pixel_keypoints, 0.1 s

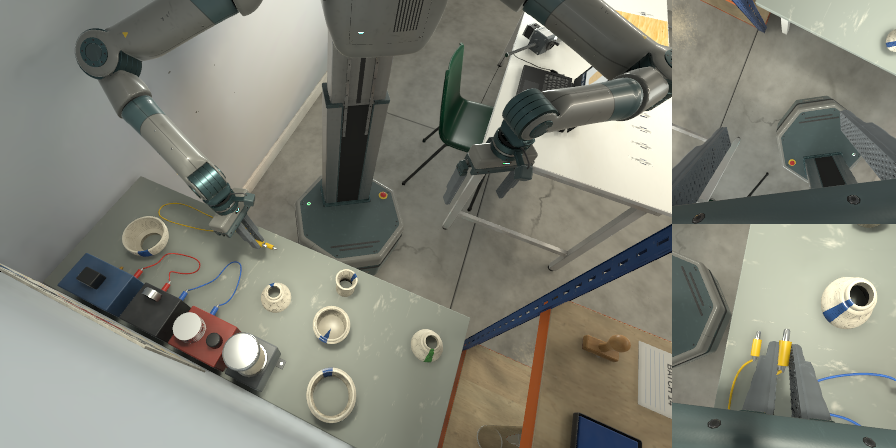R -232 51 1019, 28 59 76, -38 80 -47, 13. L 341 -72 855, -3 49 87, -99 12 -10, 128. Base. Camera 1034, 4 -49 -87

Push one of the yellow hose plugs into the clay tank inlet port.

R397476432420514433416523439 L658409500608460500665450500 B500500500
